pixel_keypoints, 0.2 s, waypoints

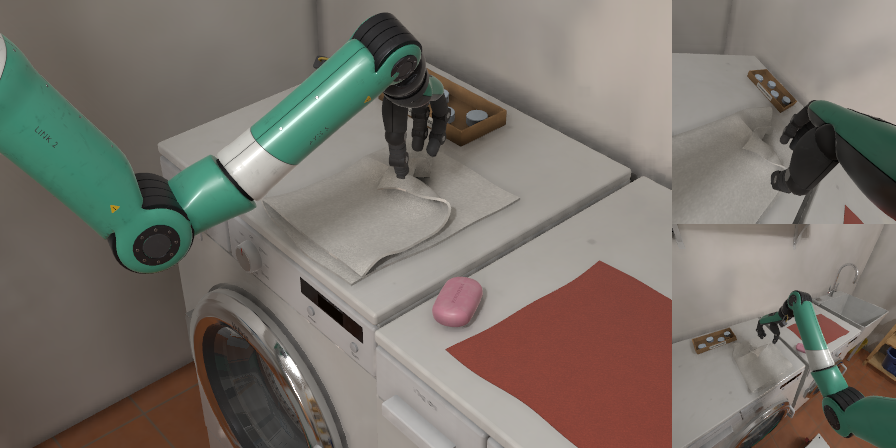R 113 -104 1524, 4 80 60, 49 -54 69, 51, tips 21 22 153, 30 94 154, 6 94 154. Camera 962, -4 -80 -60

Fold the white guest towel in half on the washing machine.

R565277507545396512585370501t500499500i500501500m500500500
